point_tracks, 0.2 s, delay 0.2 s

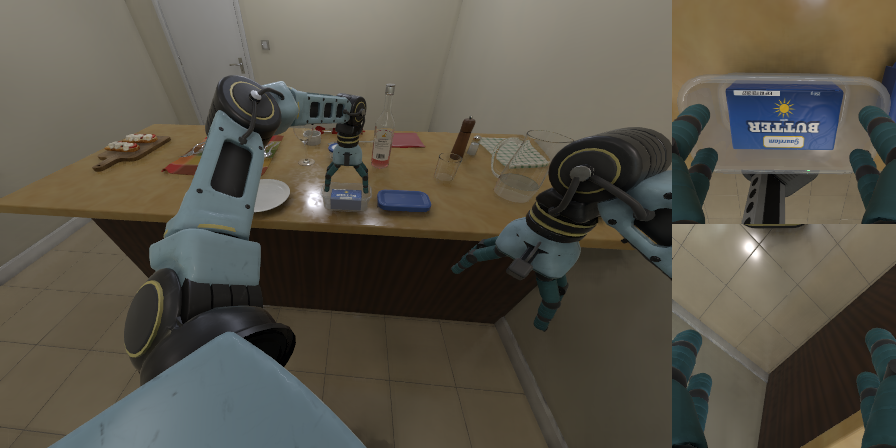R 277 104 377, 0 75 67, -64 -51 57, 112, tips 19 -66 131, 19 66 131, -19 66 131, -19 -66 131. L 33 -121 706, 1 75 67, 100 5 -6, 105, tips 19 61 131, 19 -60 131, -19 -60 131, -19 60 131. Camera 458, 0 -74 -67
0: (543.8, 234.0, 0.297)
1: (545.9, 314.0, 0.339)
2: (461.8, 261.2, 0.414)
3: (0.019, -0.066, 0.131)
4: (0.019, 0.066, 0.131)
5: (-0.019, 0.066, 0.131)
6: (-0.019, -0.066, 0.131)
10: (346.7, 147.5, 0.626)
11: (365.5, 185.3, 0.702)
12: (325.9, 183.7, 0.710)
13: (0.019, 0.061, 0.131)
14: (0.019, -0.060, 0.131)
15: (-0.019, -0.060, 0.131)
16: (-0.019, 0.060, 0.131)

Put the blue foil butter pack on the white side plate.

0: (543.9, 234.2, 0.297)
1: (545.9, 314.1, 0.339)
2: (461.8, 261.2, 0.414)
10: (346.8, 151.5, 0.634)
11: (365.5, 188.3, 0.710)
12: (326.1, 186.9, 0.717)
14: (0.019, -0.061, 0.131)
15: (-0.019, -0.061, 0.131)
16: (-0.019, 0.061, 0.131)
